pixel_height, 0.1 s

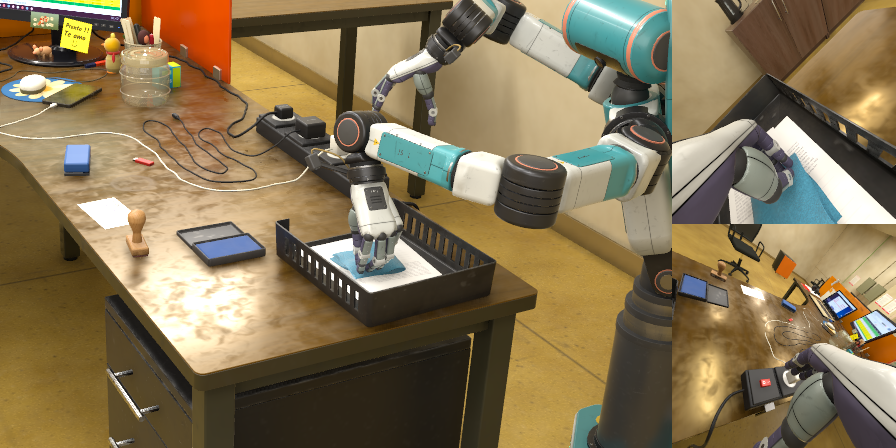R 167 687 2069, 0 100 0, -96 0 26, 93, tips 15 -10 122, 21 103 119, 4 105 123, -13 105 119, -28 101 98. L 88 831 1709, -8 98 18, -39 -20 90, 0, tips 16 -46 120, 21 -61 122, 4 -60 123, -13 -61 120, -28 -54 107. Camera 858, 2 41 91, 100 -5 0

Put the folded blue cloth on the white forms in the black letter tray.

R402114170 L360261025497500499500t500500500i500499500m500500500r500501500l500499500
